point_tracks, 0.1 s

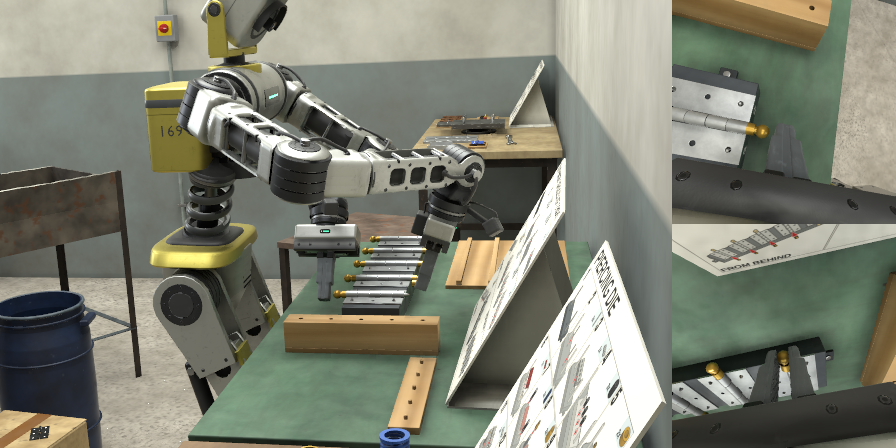R 148 97 1580, -27 92 27, -20 22 -96, 13. L -21 121 1621, -6 95 -31, -98 1 20, 0. Base. Camera 511, -5 -97 -22
0: (443.7, 214.7, 1.548)
1: (423.1, 277.4, 1.596)
2: (421.0, 282.8, 1.564)
10: (327.3, 227.3, 1.659)
11: (317.6, 292.5, 1.623)
12: (328.8, 292.6, 1.619)
base: (0.000, 0.000, 0.000)

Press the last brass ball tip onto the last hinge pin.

0: (443.7, 217.7, 1.549)
1: (422.8, 281.3, 1.591)
2: (421.5, 284.6, 1.572)
10: (327.4, 227.3, 1.659)
11: (317.7, 292.6, 1.623)
12: (328.9, 292.6, 1.619)
